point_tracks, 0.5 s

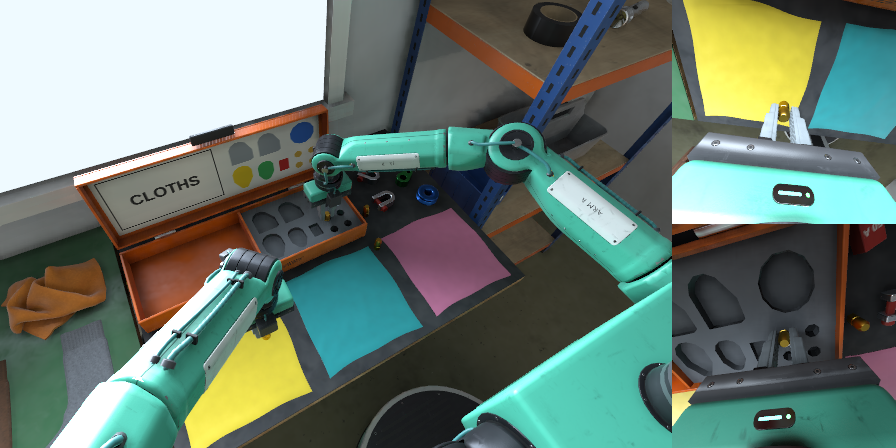R -26 -29 998, -5 60 80, 88 -35 32, 17. L -139 201 722, -7 60 80, 88 -34 33, 17. Base. Camera 842, 6 -60 -80
0: (327.0, 181.4, 0.902)
1: (319.1, 214.6, 0.992)
2: (331.5, 209.9, 1.004)
10: (257.0, 300.4, 0.627)
11: (272.2, 323.1, 0.729)
12: (254.0, 331.4, 0.716)
base: (0.000, 0.000, 0.000)

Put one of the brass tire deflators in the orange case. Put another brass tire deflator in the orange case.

0: (327.3, 181.6, 0.903)
1: (316.8, 215.7, 0.991)
2: (334.0, 209.1, 1.007)
10: (256.9, 300.1, 0.627)
11: (271.5, 323.2, 0.728)
12: (254.7, 330.9, 0.717)
